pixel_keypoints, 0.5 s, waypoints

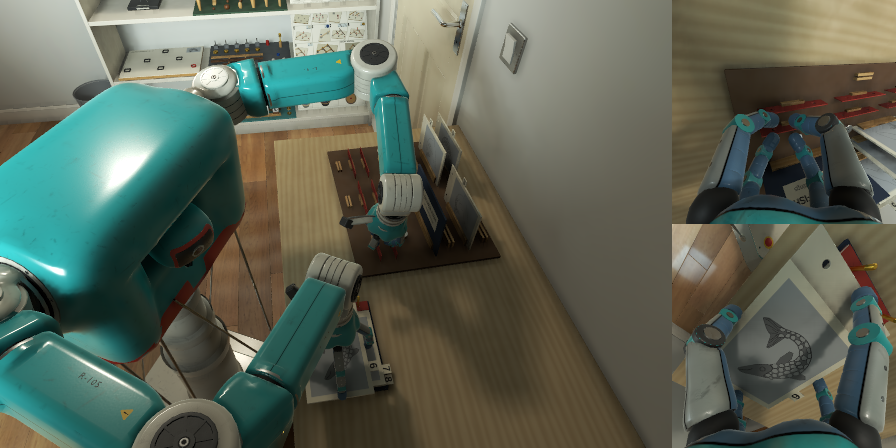R -3 226 765, 0 68 74, 99 -12 11, 112, tips 0 -64 124, 85 0 116, 0 61 123, -85 0 116. L 100 27 939, -6 38 92, -81 -56 18, 20, tips 0 16 123, 17 0 123, 0 -17 123, -17 0 123. Base. Camera 1549, 0 -67 -74

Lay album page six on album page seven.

R502622517470681516532667513t500503501i500500500m500494501r501500500 L553484500535507500552525499t500500500i500500499m500500499r500500500 B500500500
